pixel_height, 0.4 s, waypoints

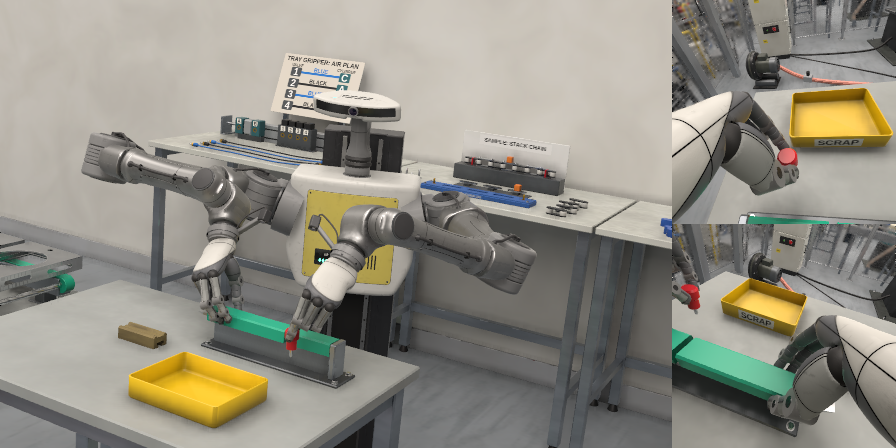R -154 622 1746, 35 92 -18, -51 3 -86, 32, tips 14 25 134, 26 73 135, 7 73 135, -11 46 60. L -27 588 1584, -41 91 7, 16 0 99, 10, tips 16 -33 134, 16 -69 135, 7 -49 67, -11 -47 60. Camera 693, 2 24 97, 100 -8 0

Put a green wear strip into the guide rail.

R234313071500500500502t500499500i500501500m500501500r500499500 L292330104500500500490t505479493i503520493m500500500r500500500
